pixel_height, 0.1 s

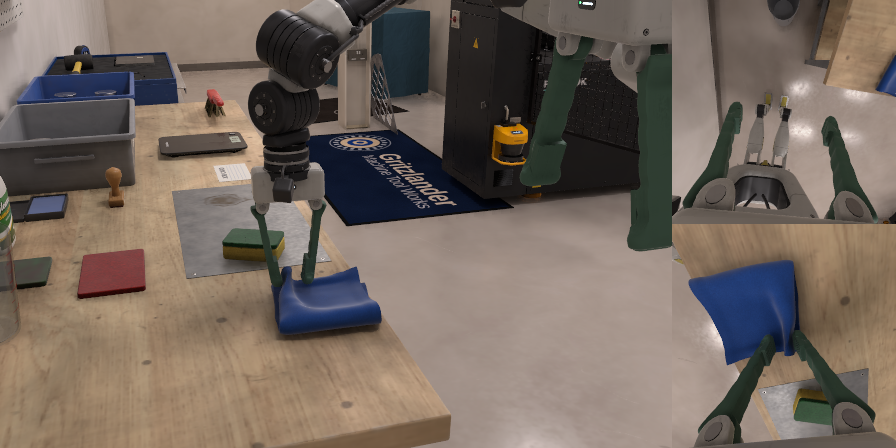R -68 447 912, 1 100 -5, -98 1 -18, 28. L 189 175 482, 0 100 0, -27 0 96, 124. Camera 490, 0 37 93, 100 1 0

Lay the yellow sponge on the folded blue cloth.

R290270047500500500504
